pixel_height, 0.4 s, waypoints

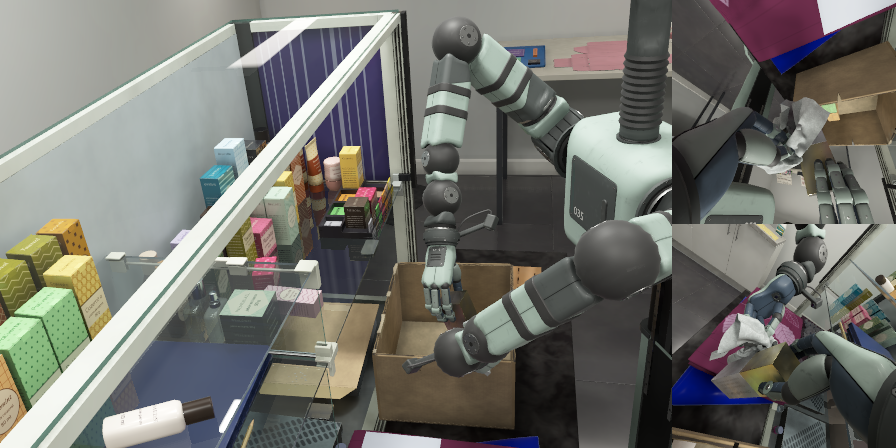R 132 726 1010, 19 98 -9, -47 1 -88, 35, tips 16 14 105, 17 61 106, 3 61 105, -11 52 102. L 149 746 952, -3 10 99, -59 -80 7, 0, tips 8 -38 103, 18 -40 105, 3 -45 108, -10 -38 102. Base. Camera 1093, -5 46 88, 99 11 0

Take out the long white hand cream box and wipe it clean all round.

R460305374496466523486t501533490i499479494m500489496r501500500 L471334346513514513500t508475485i497517491m502515491r500500500 B500500500
